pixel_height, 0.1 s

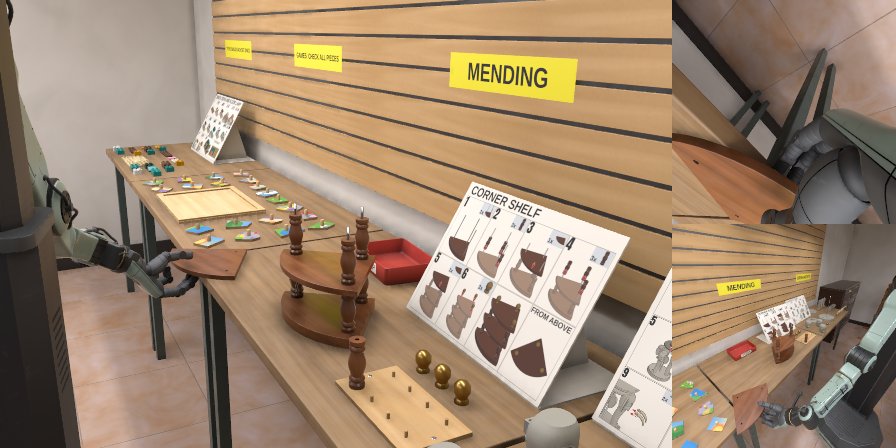R -368 570 1527, 71 -8 70, 3 100 8, 40, tips 19 27 149, 31 85 150, 8 86 150, -13 48 79. Base. Camera 576, 0 29 96, 100 0 0

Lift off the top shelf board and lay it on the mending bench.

R183268006500500500499t500500500i500500500m500501501r500500500 B500500500
